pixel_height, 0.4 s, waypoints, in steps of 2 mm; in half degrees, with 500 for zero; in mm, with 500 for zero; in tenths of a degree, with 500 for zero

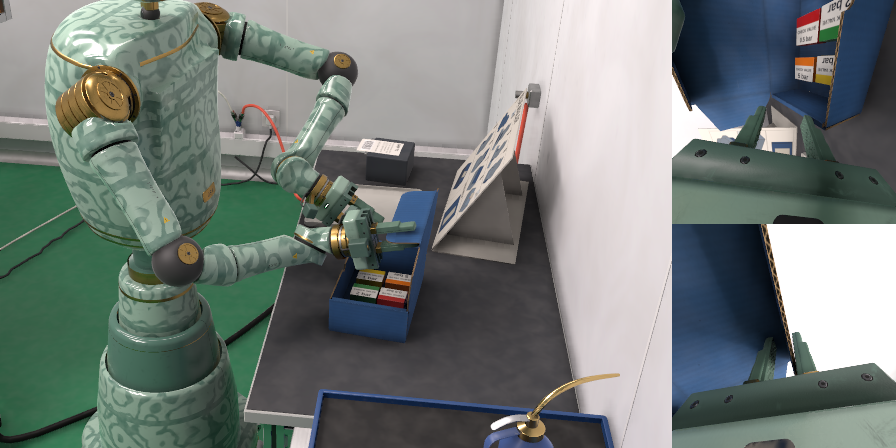R 167 846 1398, 93 -29 -24, -27 -96 9, 24. L 104 948 1597, 84 50 -22, -40 84 37, 50. Base. Camera 1912, 1 51 86, 100 -3 0

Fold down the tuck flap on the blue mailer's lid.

R403230536508500528513 L371227480500500501501 B500500500
